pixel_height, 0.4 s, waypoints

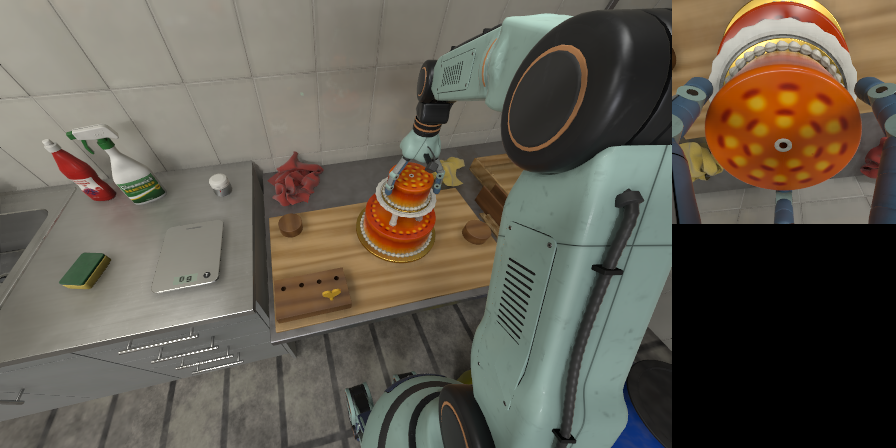R 203 450 507, 0 100 0, -88 0 47, 132, tips 0 -74 147, 64 37 147, -64 37 147. Base. Camera 686, 0 79 62, 100 0 0

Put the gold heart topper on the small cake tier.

R409178239500500500505t500497499i503502500m497501500
